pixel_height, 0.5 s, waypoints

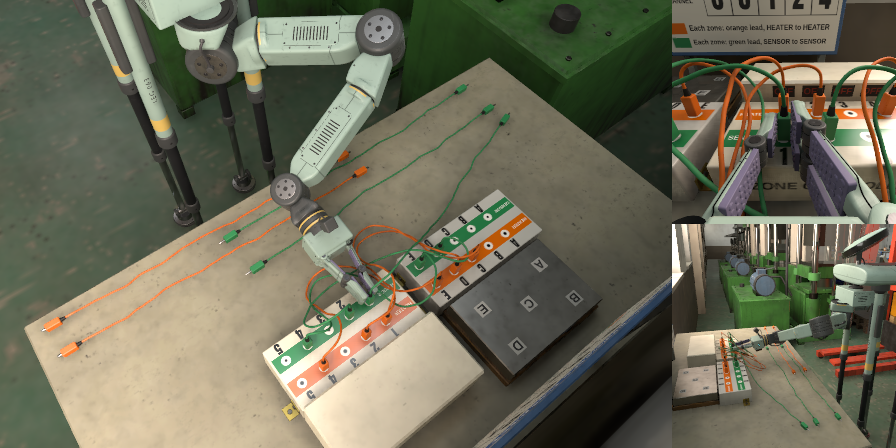R 63 924 412, 59 16 -79, -80 1 -60, 13. Base. Camera 1009, 1 86 52, 100 -1 0

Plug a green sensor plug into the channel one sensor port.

R363288088500500500515 B500500500
